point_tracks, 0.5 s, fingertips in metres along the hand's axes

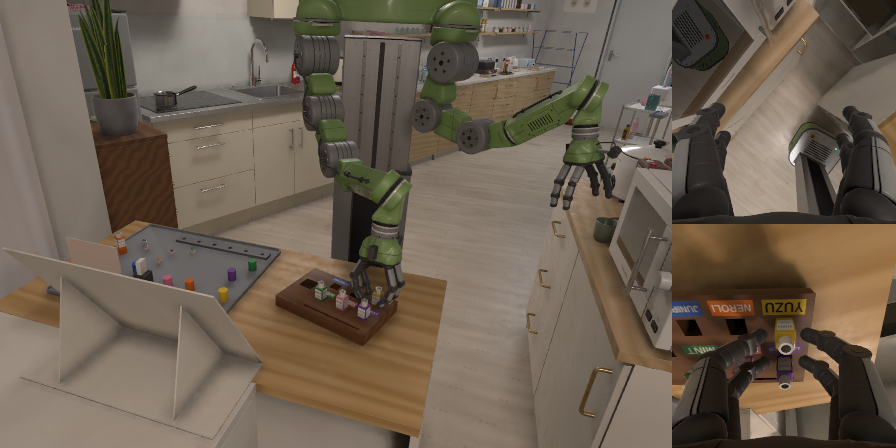R 89 168 1064, -12 95 29, 83 25 -49, 36, tips 19 -26 147, 18 26 147, -18 25 147, -18 -25 146. L 622 -66 1157, 10 95 29, -91 21 -36, 126, tips 18 74 147, 18 -74 147, -18 -74 147, -18 74 147. Base. Camera 672, 4 -90 -43
0: (380.9, 246.9, 1.030)
1: (362.8, 291.2, 1.078)
2: (383.9, 299.2, 1.051)
3 thumb: (0.019, -0.026, 0.147)
4 index: (0.018, 0.026, 0.147)
5 middle: (-0.018, 0.025, 0.147)
6 ring: (-0.018, -0.025, 0.146)
10: (583.3, 149.5, 1.122)
11: (559.5, 202.3, 1.131)
12: (600.9, 191.7, 1.183)
13 thumb: (0.018, 0.074, 0.147)
14 index: (0.018, -0.074, 0.147)
15 middle: (-0.018, -0.074, 0.147)
16 ring: (-0.018, 0.074, 0.147)
base: (0.000, 0.000, 0.000)

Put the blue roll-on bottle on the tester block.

0: (374.8, 223.5, 1.003)
1: (356.5, 269.9, 1.052)
2: (377.8, 277.6, 1.024)
3 thumb: (0.019, -0.026, 0.146)
5 middle: (-0.018, 0.025, 0.146)
10: (583.3, 149.5, 1.122)
11: (559.5, 202.2, 1.131)
12: (600.8, 191.6, 1.183)
